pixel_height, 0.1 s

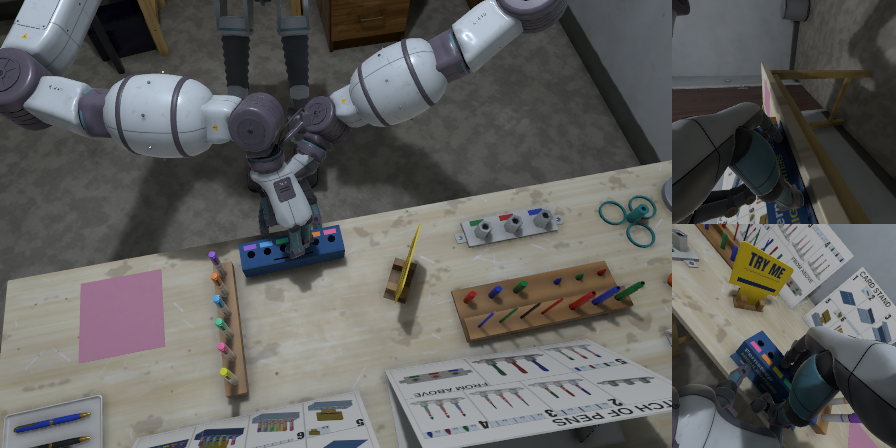R -95 902 436, -16 99 2, 47 9 -88, 70, tips 21 13 153, 30 103 155, 6 103 154. L -93 962 452, 17 57 -80, 98 0 21, 63, tips 21 -1 154, 21 -114 155, 9 -54 93. Base. Camera 987, 1 90 44, 100 -1 0

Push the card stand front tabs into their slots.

R287225081501500501499t500499500i500497500m500500500 L290230023500500500499t499499499i500500500m499500500
